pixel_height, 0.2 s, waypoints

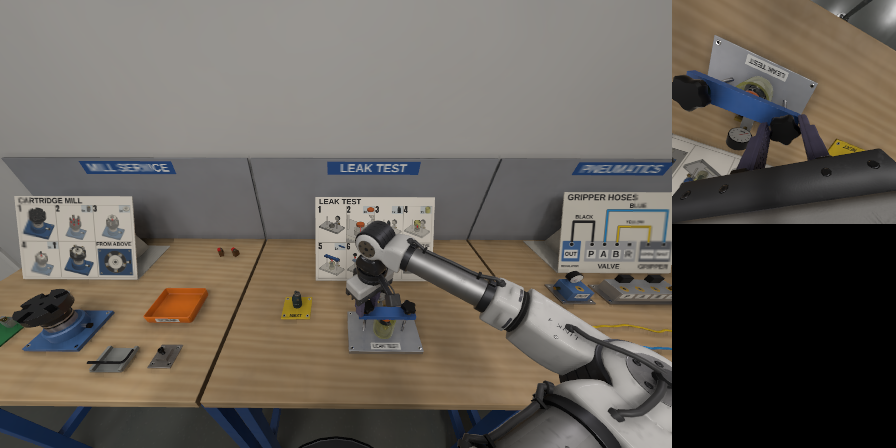R 81 508 360, 0 100 2, -80 1 -60, 38. Base. Head 0 34. Camera 623, 0 57 82, 100 0 0

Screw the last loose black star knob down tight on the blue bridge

R365305115498562503491
